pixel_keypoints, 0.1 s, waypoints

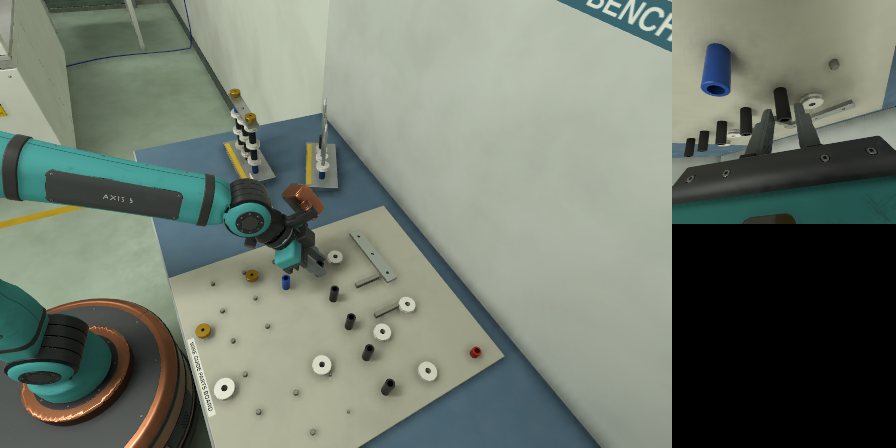R -36 89 787, 55 53 65, -4 -76 65, 27. Base. Camera 701, 10 -65 -75

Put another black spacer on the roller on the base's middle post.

R448519503483573503482547503 B500500499
